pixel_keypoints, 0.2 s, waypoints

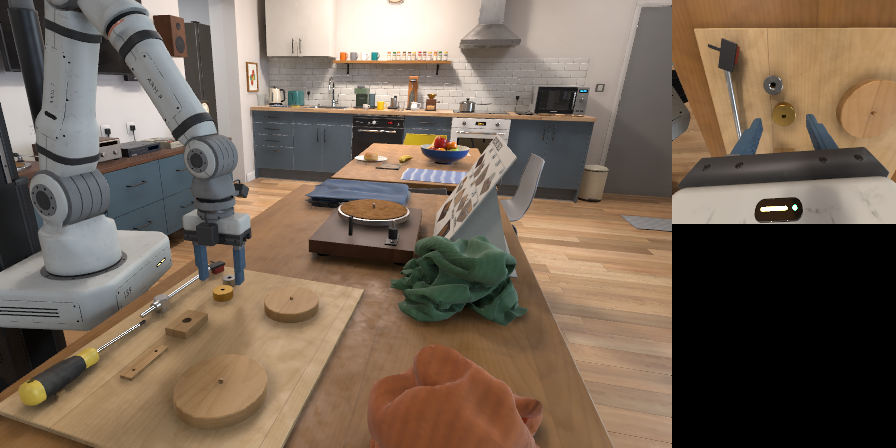R -216 97 764, -1 94 33, 97 9 -21, 63. Base. Camera 401, 2 -94 -33

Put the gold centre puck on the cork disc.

R381498507369583506404589508 B500500500
